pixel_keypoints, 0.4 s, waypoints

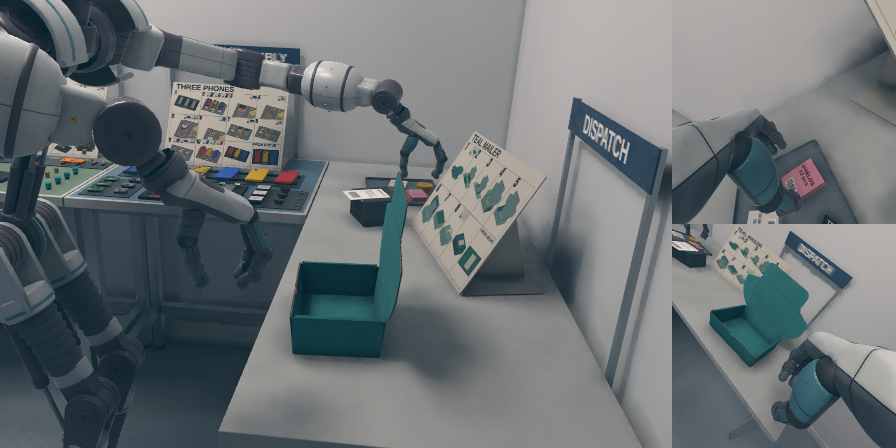R -167 73 903, -4 93 36, 96 -6 27, 36, tips 21 30 153, 30 86 154, 6 86 154. L 258 -159 1874, -4 93 36, -99 0 -10, 76, tips 21 -10 153, 29 -106 155, 6 -106 155. Base. Camera 1447, 4 -93 -36

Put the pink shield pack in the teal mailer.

R384458501365575500406570501t500500500m500500500 L587368501569425502596426501t500497500i500503500m500504500 B500500500
